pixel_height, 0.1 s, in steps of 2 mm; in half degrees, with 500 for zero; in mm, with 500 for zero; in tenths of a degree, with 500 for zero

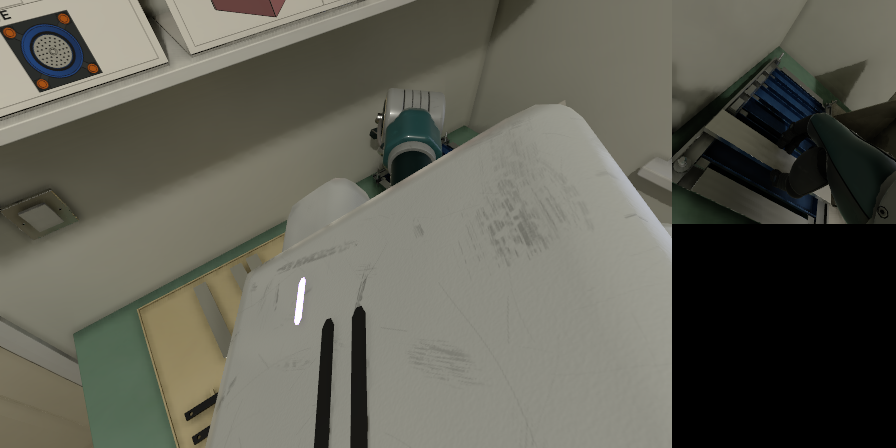R 187 760 810, 0 100 1, 82 0 57, 29, tips 15 25 124, 23 69 125, 6 69 125, -10 43 56, -22 42 51. Base. Camera 1649, -5 76 65, 100 7 0

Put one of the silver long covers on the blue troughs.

R413181443500500500485t502516496i499492498m500491497r501499500l500500500 B500500500
